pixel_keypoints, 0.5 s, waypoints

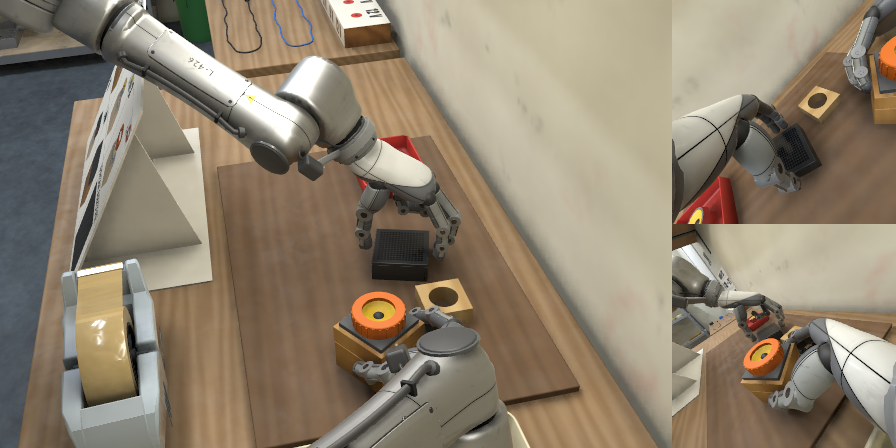R 58 136 841, -59 5 81, 71 -45 54, 66, tips 12 10 134, 25 92 135, 7 92 136, -11 93 131. L 88 26 987, 4 79 61, -99 -4 12, 80, tips 11 -2 134, 26 -97 135, 7 -98 135, -11 -44 71. Base. Camera 668, -5 -79 -61

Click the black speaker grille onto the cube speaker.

R627696500528707505570657495t502542490i498474496m499486498r500494499 L566423503538534503593537506t502472499i499516500m500516499r500500497 B500500500
